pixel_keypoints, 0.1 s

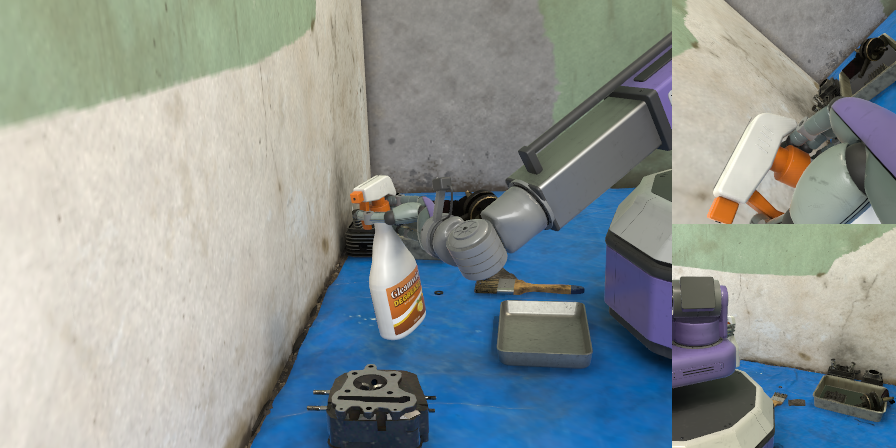R 59 -24 1226, -90 -7 43, 44 -27 86, 58, tips 15 10 122, 19 83 123, 4 83 123, -12 85 119, -28 92 103. Camera 591, -7 -96 -28

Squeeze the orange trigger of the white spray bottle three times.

R608484500528484506543469495t498504499i502499500m500499500r500498500l500503499
